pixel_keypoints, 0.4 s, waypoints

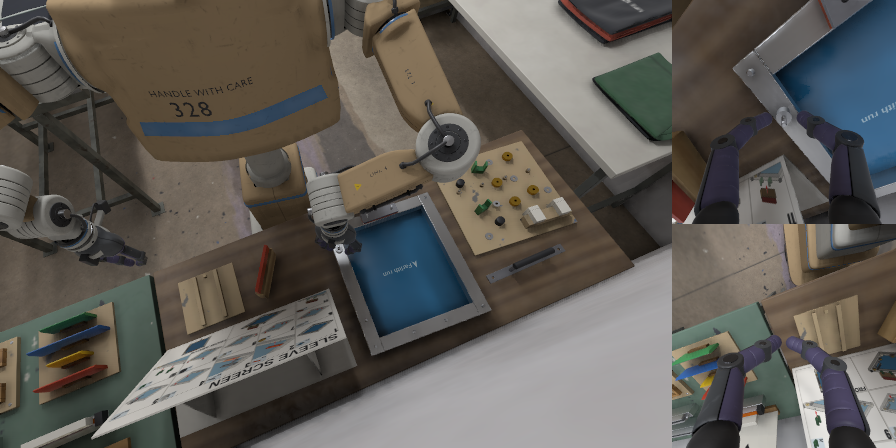R -452 85 738, 7 41 91, 100 -3 -6, 4, tips 0 -11 146, 0 10 146. L 7 64 841, 7 41 91, 97 18 -16, 28, tips 0 23 146, 0 -22 147. Base. Camera 836, -7 -41 -91

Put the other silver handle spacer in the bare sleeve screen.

R259527500292555500304555500i500500500 L498507498512539497491532499t500502500i500497500 B500500500
